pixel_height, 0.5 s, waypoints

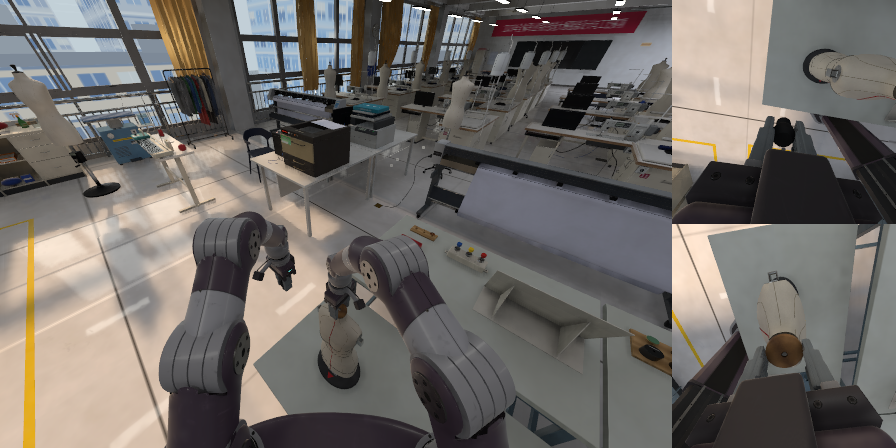R 13 696 424, 1 100 0, 65 0 76, 50. L -181 656 497, 0 100 0, 73 0 -69, 28. Base. Camera 1176, 0 62 79, 100 0 0

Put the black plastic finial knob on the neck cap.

R339309472500500500491 L284283520500500500491 B500500500
